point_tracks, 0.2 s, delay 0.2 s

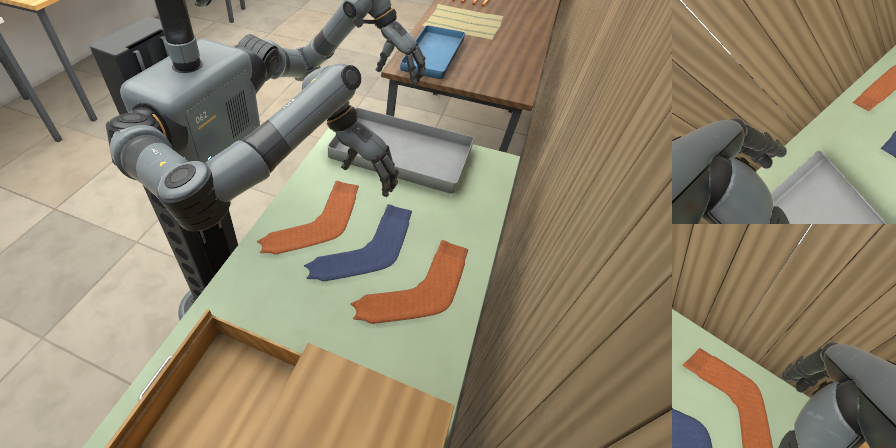R 74 -114 976, 0 66 75, 86 38 -33, 96, tips 17 -13 122, 29 106 123, 6 107 125, -18 107 121. L 179 -439 1250, 0 66 75, -86 -38 33, 96, tips 17 13 122, 29 -106 123, 6 -107 125, -18 -107 121. Base. Camera 988, 0 -66 -75
0: (371.0, 129.1, 0.887)
1: (345.3, 164.3, 0.996)
2: (390.7, 181.7, 0.957)
3: (0.017, -0.013, 0.122)
4: (0.029, 0.106, 0.123)
5: (0.006, 0.107, 0.125)
6: (-0.018, 0.107, 0.121)
10: (401.6, 30.9, 1.161)
11: (378.7, 66.9, 1.270)
12: (415.1, 77.4, 1.231)
13: (0.017, 0.013, 0.122)
14: (0.029, -0.106, 0.123)
15: (0.006, -0.107, 0.125)
16: (-0.018, -0.107, 0.121)
base: (0.000, 0.000, 0.000)

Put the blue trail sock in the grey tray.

0: (370.9, 128.8, 0.887)
1: (345.2, 164.1, 0.996)
2: (390.6, 181.4, 0.957)
10: (401.5, 30.7, 1.162)
11: (378.7, 66.8, 1.271)
12: (415.1, 77.2, 1.232)
base: (0.000, 0.000, -0.183)
